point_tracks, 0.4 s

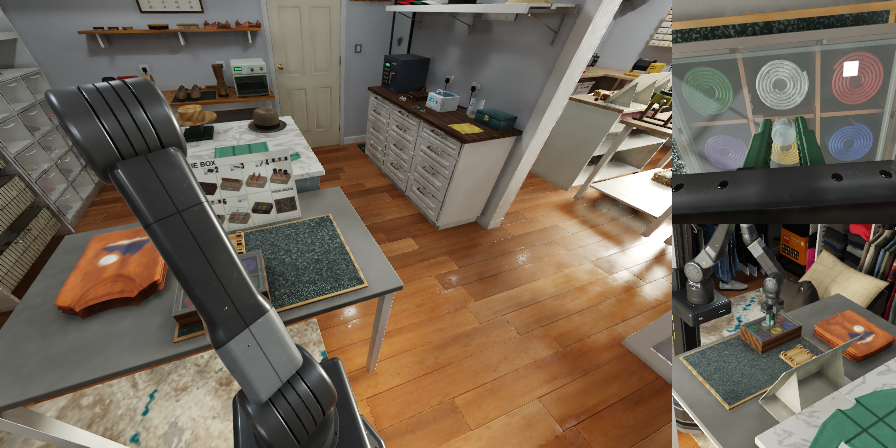R -354 158 782, 0 76 65, -94 21 -25, 23. Base. Camera 728, 0 -76 -65
0: (206.7, 247.2, 0.704)
1: (226.8, 272.8, 0.787)
2: (211.9, 276.6, 0.776)
base: (0.000, 0.000, 0.000)

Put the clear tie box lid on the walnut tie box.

0: (206.5, 246.7, 0.703)
1: (230.9, 271.4, 0.789)
2: (207.4, 277.2, 0.772)
